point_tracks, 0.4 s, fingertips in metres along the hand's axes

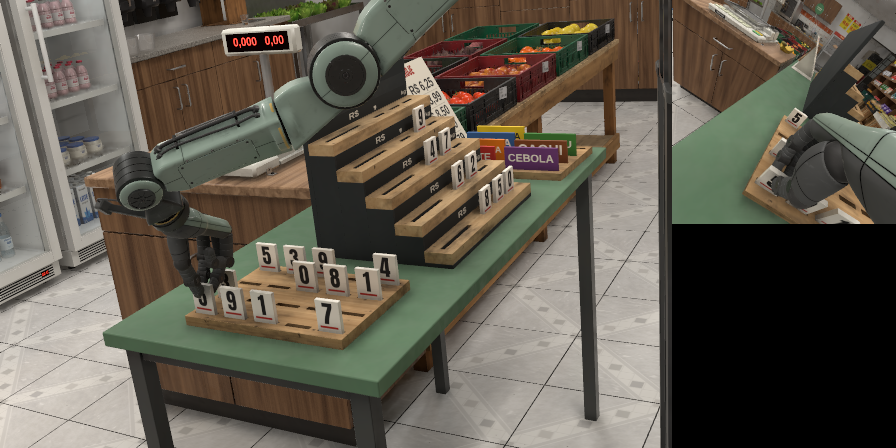R -227 102 1478, 8 92 37, 51 -36 78, 3, tips 19 44 148, 31 67 150, 8 66 150, -13 49 74. Base. Camera 1391, -13 -94 -32
0: (191.6, 217.6, 1.433)
1: (197.2, 285.9, 1.469)
2: (205.9, 280.2, 1.487)
3 thumb: (0.019, 0.044, 0.148)
4 index: (0.031, 0.067, 0.150)
5 middle: (0.008, 0.066, 0.150)
6 ring: (-0.013, 0.049, 0.074)
base: (0.000, 0.000, 0.000)

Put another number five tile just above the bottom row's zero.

0: (190.3, 209.1, 1.429)
1: (196.5, 277.4, 1.466)
2: (204.0, 272.6, 1.481)
3 thumb: (0.021, 0.057, 0.144)
4 index: (0.030, 0.061, 0.148)
5 middle: (0.007, 0.060, 0.147)
6 ring: (-0.013, 0.050, 0.069)
